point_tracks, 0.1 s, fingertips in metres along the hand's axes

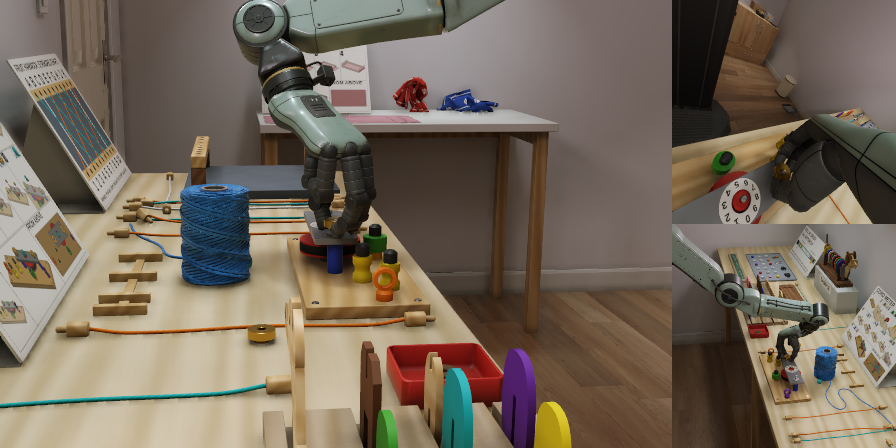R -1 -6 1128, 0 98 21, 65 17 -75, 20, tips 19 36 148, 31 75 149, 8 75 149, -13 50 70. Camera 318, 1 -98 -21
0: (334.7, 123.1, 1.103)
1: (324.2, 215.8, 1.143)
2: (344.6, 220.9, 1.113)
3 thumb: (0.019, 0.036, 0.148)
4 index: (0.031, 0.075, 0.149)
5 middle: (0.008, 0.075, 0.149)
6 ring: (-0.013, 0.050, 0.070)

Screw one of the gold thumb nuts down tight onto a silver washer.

0: (334.7, 122.5, 1.102)
1: (330.0, 216.0, 1.139)
2: (338.8, 219.6, 1.117)
3 thumb: (0.021, 0.052, 0.143)
4 index: (0.030, 0.068, 0.147)
5 middle: (0.008, 0.067, 0.146)
6 ring: (-0.013, 0.050, 0.068)
